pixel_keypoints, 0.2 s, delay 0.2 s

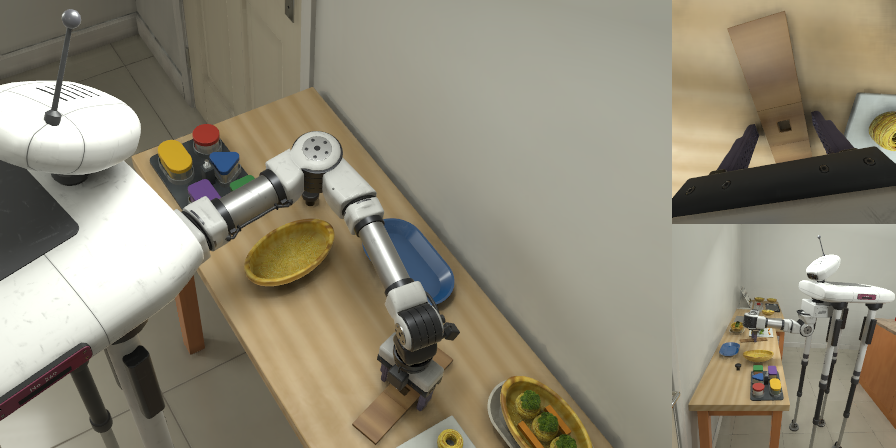R 126 305 1549, -4 61 79, 74 55 -38, 75. Base. Camera 1418, 5 -61 -79

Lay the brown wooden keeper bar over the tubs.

R574698500554729496580761504 B500500500
